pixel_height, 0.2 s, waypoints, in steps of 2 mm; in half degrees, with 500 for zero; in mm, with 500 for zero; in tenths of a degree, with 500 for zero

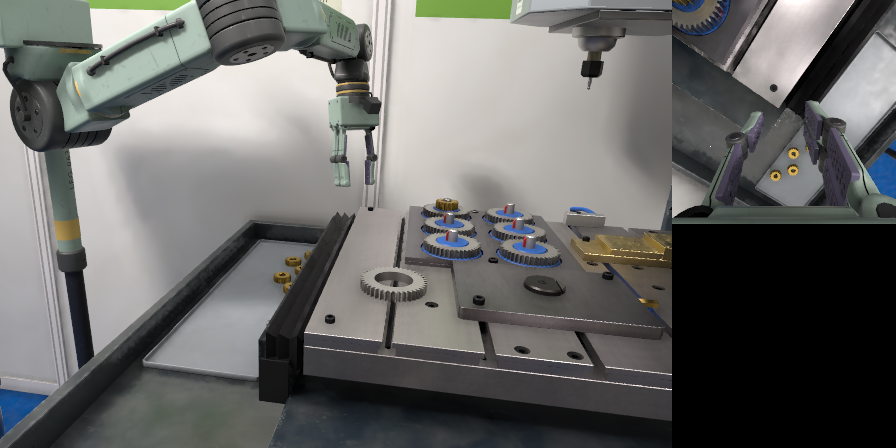R 46 202 973, 8 98 -18, -90 -1 -44, 47. Base. Camera 1111, 1 29 96, 100 -4 0

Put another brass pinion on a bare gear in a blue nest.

R331186441502481502500
